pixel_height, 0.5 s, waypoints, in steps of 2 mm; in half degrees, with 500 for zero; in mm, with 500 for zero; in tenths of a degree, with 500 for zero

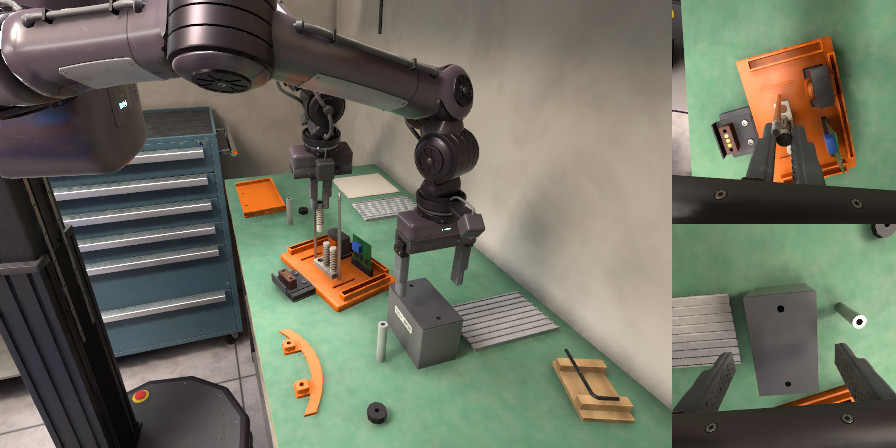R 149 381 534, 0 100 0, -95 0 -31, 90. L -32 343 751, -4 98 17, 97 0 26, 13. Base. Camera 1329, 0 46 89, 100 0 0

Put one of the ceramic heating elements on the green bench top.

R429281474500500500500 L320176520500502500495 B500500500
